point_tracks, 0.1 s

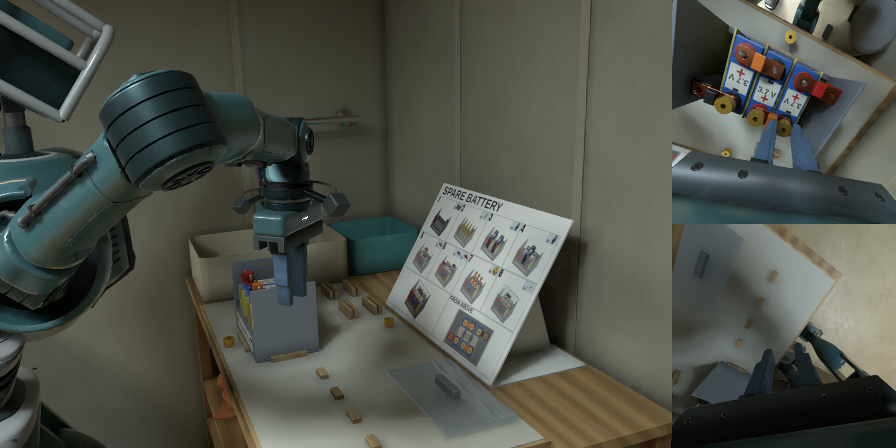R -61 94 859, 3 97 23, -43 22 -88, 28. L -110 78 1243, 5 97 24, -50 -18 84, 20. Base. Camera 1289, -5 -97 -23
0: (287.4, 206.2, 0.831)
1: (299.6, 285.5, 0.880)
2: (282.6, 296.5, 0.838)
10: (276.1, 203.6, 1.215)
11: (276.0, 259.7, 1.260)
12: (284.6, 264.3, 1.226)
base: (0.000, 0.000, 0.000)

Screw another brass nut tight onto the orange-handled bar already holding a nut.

0: (287.4, 206.3, 0.831)
1: (299.6, 285.5, 0.880)
2: (282.6, 296.5, 0.838)
10: (276.5, 203.5, 1.216)
11: (280.7, 260.4, 1.254)
12: (280.7, 263.3, 1.234)
